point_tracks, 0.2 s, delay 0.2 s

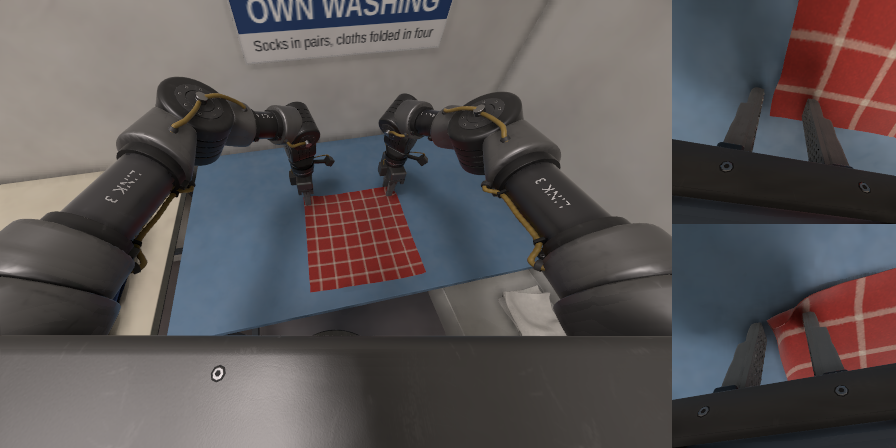R 184 -128 800, 0 56 83, 14 82 -56, 35. L -98 -94 777, 0 56 83, 14 82 -56, 37. Base. Head 0 57. Camera 1416, 0 -54 -84
0: (393.6, 160.6, 0.700)
1: (384.4, 181.7, 0.815)
2: (388.5, 193.0, 0.784)
10: (302.4, 169.7, 0.678)
11: (307.2, 202.3, 0.762)
12: (306.1, 190.0, 0.793)
base: (0.000, 0.000, 0.000)
head: (0.001, 0.999)

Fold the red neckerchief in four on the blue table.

0: (394.7, 163.3, 0.697)
1: (386.1, 186.2, 0.806)
2: (388.8, 193.5, 0.786)
10: (302.9, 172.6, 0.675)
11: (307.4, 202.7, 0.764)
12: (306.7, 194.9, 0.784)
base: (0.000, 0.000, 0.001)
